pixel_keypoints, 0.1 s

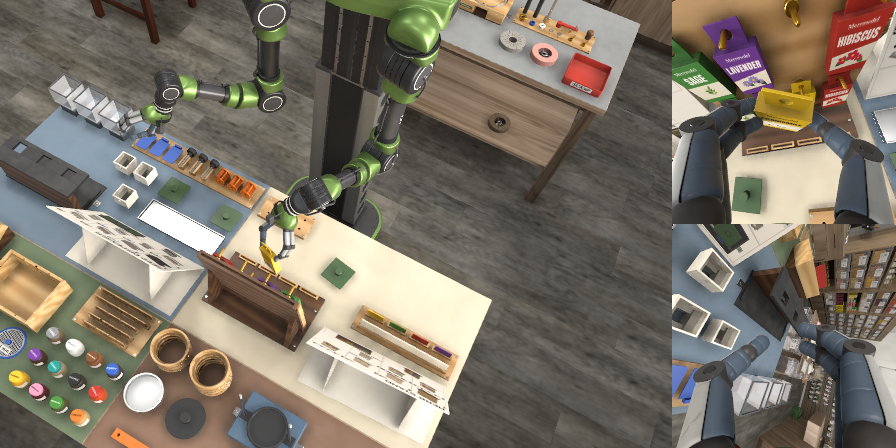R -670 -294 1880, -84 49 23, -40 -28 -87, 32, tips 0 -25 145, 12 23 146, -12 24 147. L -193 79 1727, -38 88 30, -74 -48 47, 50, tips 0 34 145, 12 -35 146, -12 -31 146. Base. Camera 2602, 8 -49 -87

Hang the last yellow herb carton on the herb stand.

R322334500300369502287358498t500500500i500500500m500500500 L438482489418530486433543496t500490498i500511498m500508498 B500500500
